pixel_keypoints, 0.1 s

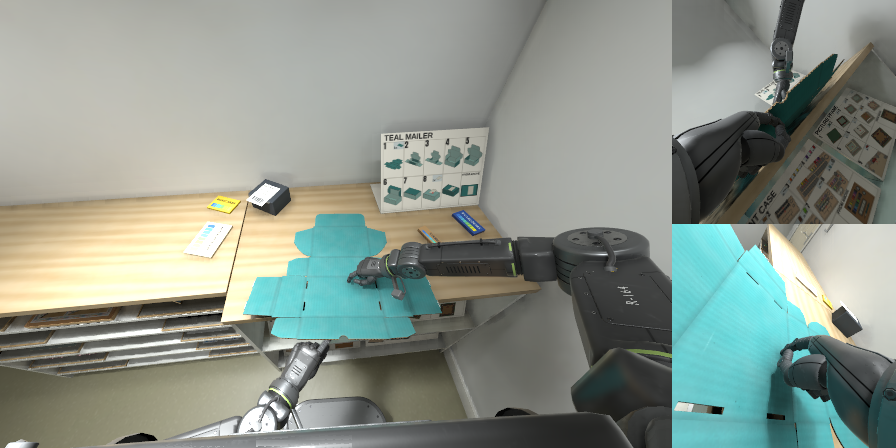R 88 182 689, -3 67 75, -91 -32 25, 0, tips 27 65 79, 25 86 104, 5 33 54, -8 32 49, -18 32 46. L -41 323 568, 28 17 94, -40 91 -5, 0, tips 28 -66 80, 24 -92 101, 5 -34 54, -8 -31 49, -18 -32 45. Base. Head -3 48. Camera 1510, 0 -67 -74

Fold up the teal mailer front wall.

R533546480531582481525579482t500500501i497486502m500500500r500500500l500500500 L463719500482694500485683500t500500500i500498499m500500500r500500500l500500500 B500500500 E499500
